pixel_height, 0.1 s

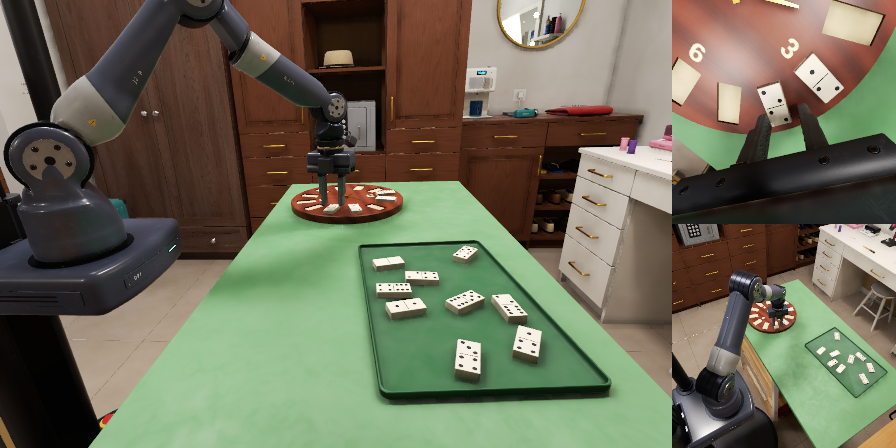R -19 263 870, 0 100 0, 93 0 -36, 35. Base. Camera 316, -1 35 94, 100 4 0

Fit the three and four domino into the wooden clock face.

R336200063500500500500 B500500500
